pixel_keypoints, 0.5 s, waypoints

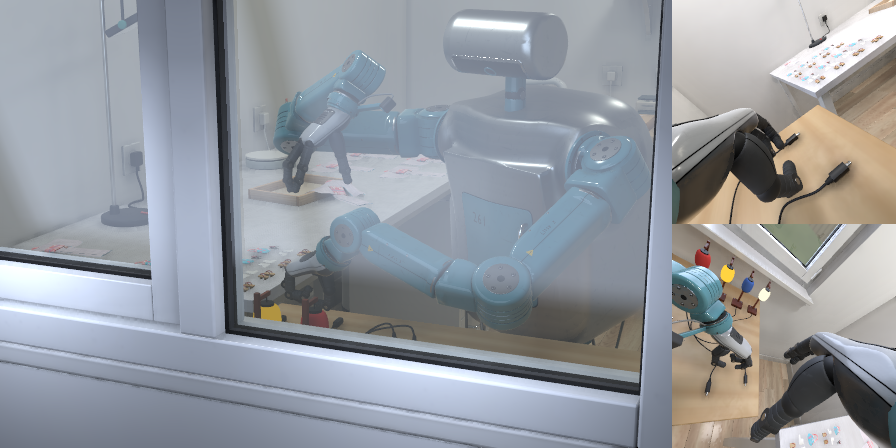R -28 -79 2096, 1 97 25, -84 14 -52, 96, tips 15 -12 123, 21 106 124, 4 106 125. L -49 152 2053, 1 88 47, 88 22 -43, 12, tips 18 -28 107, 17 -66 108, 7 -43 74. Camera 703, -1 -97 -25

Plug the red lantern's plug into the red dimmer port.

R483341500510430500458442500 L434558519451637523436634522t500501500i500500500m500500500
